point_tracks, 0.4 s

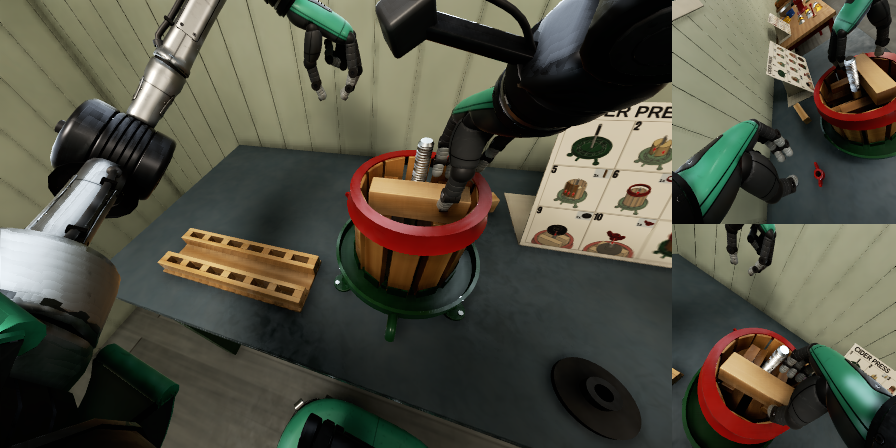R 140 -52 296, -2 64 77, 26 -74 62, 50, tips 15 14 125, 21 79 126, 4 79 125, -13 79 122, -27 82 109. L -1 -249 429, 8 67 74, -100 8 4, 26, tips 14 -22 124, 24 -62 125, 7 -62 125, -10 -42 56, -21 -41 51. Base. Camera 468, -9 -67 -73
0: (495.0, 78.7, 0.203)
1: (444.1, 201.2, 0.274)
2: (442.5, 166.6, 0.318)
3: (0.015, 0.014, 0.125)
4: (0.021, 0.079, 0.126)
5: (0.004, 0.079, 0.125)
6: (-0.013, 0.079, 0.122)
7: (-0.027, 0.082, 0.109)
10: (327.8, 1.8, 0.340)
11: (322.6, 91.6, 0.430)
12: (346.8, 89.0, 0.428)
13: (0.014, -0.022, 0.124)
14: (0.024, -0.062, 0.125)
15: (0.007, -0.062, 0.125)
16: (-0.010, -0.042, 0.056)
17: (-0.021, -0.041, 0.051)
base: (0.000, 0.000, 0.000)

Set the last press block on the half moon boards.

0: (525.1, 36.8, 0.180)
1: (461.2, 182.6, 0.251)
2: (456.9, 147.9, 0.295)
4: (0.021, 0.080, 0.126)
6: (-0.013, 0.080, 0.122)
7: (-0.028, 0.081, 0.109)
10: (327.8, 1.7, 0.340)
11: (322.5, 91.5, 0.429)
12: (346.9, 88.9, 0.428)
13: (0.015, -0.022, 0.124)
14: (0.024, -0.063, 0.125)
15: (0.007, -0.063, 0.125)
16: (-0.010, -0.043, 0.056)
17: (-0.021, -0.041, 0.052)
